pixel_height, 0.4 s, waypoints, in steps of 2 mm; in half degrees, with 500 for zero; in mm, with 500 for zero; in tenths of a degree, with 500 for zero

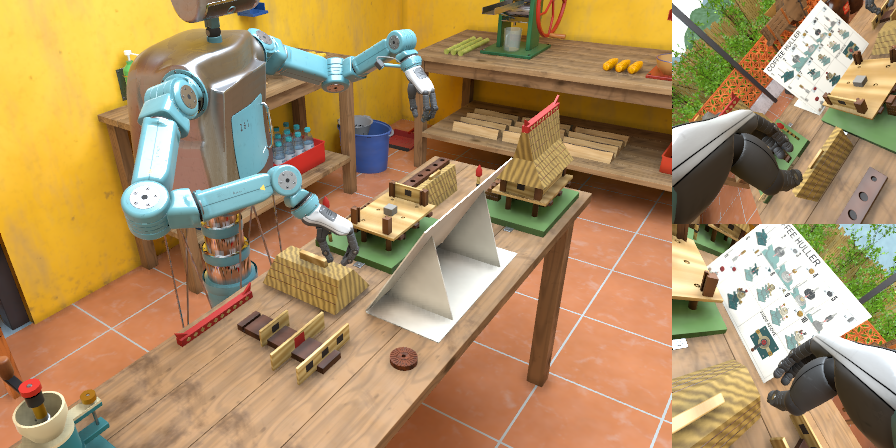R -34 746 1147, 0 100 0, 98 0 -21, 18, tips 15 30 124, 24 64 126, 7 63 125. L 219 624 1709, 0 100 0, -58 0 81, 27, tips 16 -26 124, 24 -68 126, 6 -68 125. Base. Camera 1641, -2 50 87, 100 5 0

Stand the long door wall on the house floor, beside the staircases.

R301309428501547500501t500500500i500500500m500500500 L420114509500500500499t500499500i500500500m500500500 B500500500
